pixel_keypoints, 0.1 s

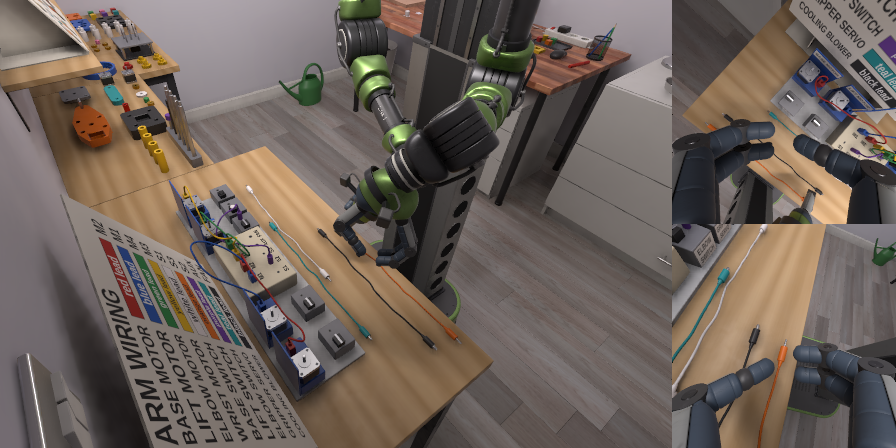R 23 -19 936, -40 19 90, 56 -73 40, 18, tips 0 -18 130, 12 17 131, -12 17 131. L 55 56 626, -18 85 49, -95 -28 14, 17, tips 0 18 130, 12 -17 130, -12 -16 130. Base. Camera 1502, 2 -72 -70

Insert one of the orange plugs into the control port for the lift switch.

R533477513504502511514481513t500500500i500500500m500500500 L551451500521544501545556500t500500500i500500500m500500499 B500500500
